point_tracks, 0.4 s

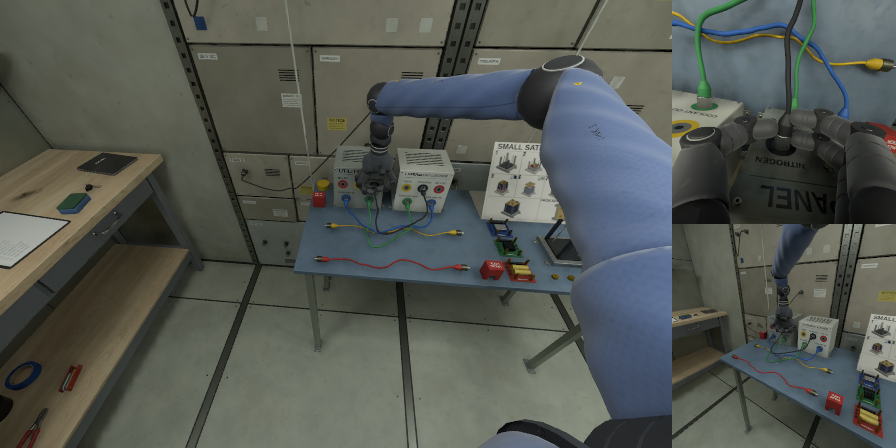R 150 -127 1057, 1 69 72, -100 3 -1, 12, tips 0 -18 157, 15 15 159, -15 18 160. Base. Camera 759, -1 -72 -70
0: (376.4, 164.3, 0.971)
1: (377.5, 190.3, 1.057)
2: (369.2, 190.5, 1.057)
3: (0.000, -0.018, 0.157)
4: (0.015, 0.015, 0.159)
5: (-0.015, 0.018, 0.160)
base: (0.000, 0.000, 0.000)

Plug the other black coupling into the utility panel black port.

0: (376.2, 164.2, 0.971)
1: (379.7, 190.1, 1.057)
2: (366.7, 190.5, 1.057)
3: (0.000, -0.028, 0.160)
4: (0.015, 0.025, 0.160)
5: (-0.015, 0.025, 0.160)
